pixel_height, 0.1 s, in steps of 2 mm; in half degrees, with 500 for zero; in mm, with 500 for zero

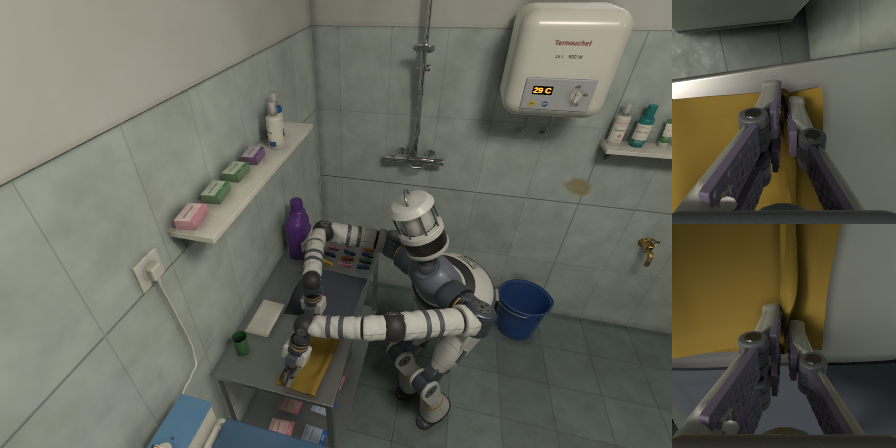R -111 1164 956, 0 100 -1, -93 0 37, 5. L -192 1156 727, -29 94 -17, -90 -20 39, 4. Camera 1895, -2 59 81, 100 3 0

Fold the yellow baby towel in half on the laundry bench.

R315323366500500500527 L288377370500500500529
